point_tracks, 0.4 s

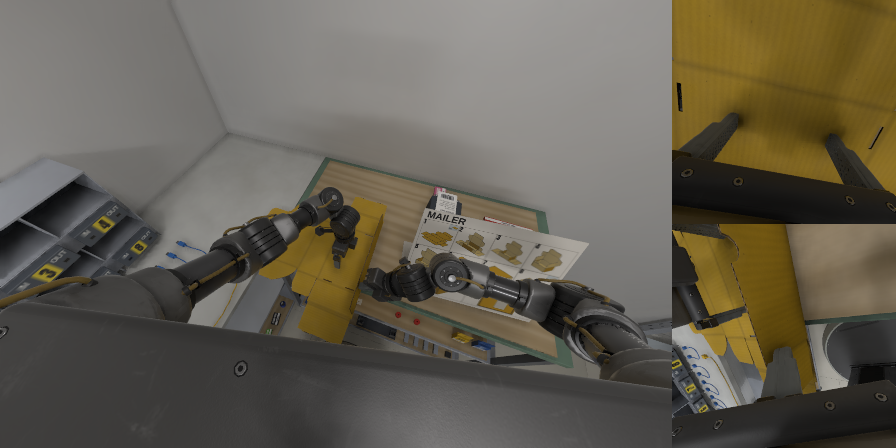R 88 200 718, -52 27 81, 76 57 29, 0. L 27 107 849, 0 56 83, 37 -77 52, 109. Base. Head 7 56. Camera 788, 0 -56 -83
0: (389.0, 283.2, 0.621)
1: (360.1, 283.8, 0.715)
2: (364.6, 286.9, 0.721)
10: (343.2, 235.0, 0.750)
11: (347.9, 237.6, 0.883)
12: (335.9, 266.0, 0.816)
base: (0.000, 0.000, 0.000)
head: (0.120, 0.978)

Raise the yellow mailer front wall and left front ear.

0: (385.5, 281.3, 0.624)
1: (357.0, 281.9, 0.718)
2: (361.6, 285.1, 0.724)
10: (342.5, 237.2, 0.755)
11: (347.6, 239.4, 0.889)
12: (335.2, 268.0, 0.822)
head: (0.118, 0.976)
